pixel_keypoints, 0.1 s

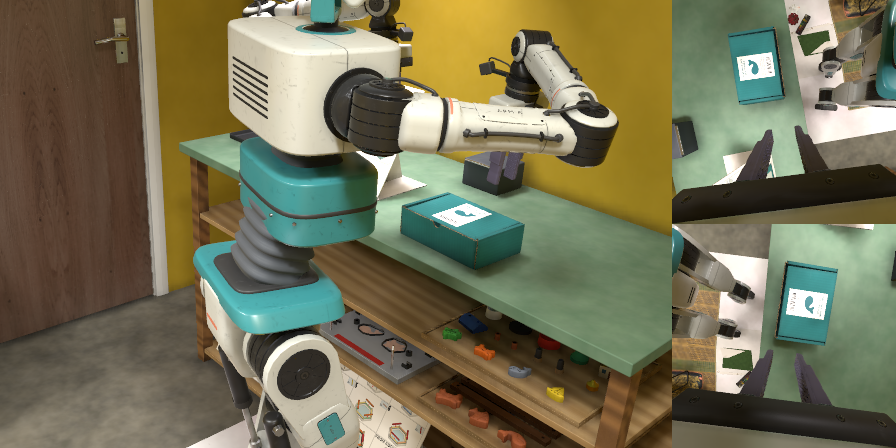R 330 -98 1524, -11 87 49, 78 -23 58, 40. L 114 -232 1735, 5 95 30, -78 23 -59, 40. Base. Camera 722, 4 -92 -40

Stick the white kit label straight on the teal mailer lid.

R694333468669423469689415470 L547266500539349500559343500 B500500500
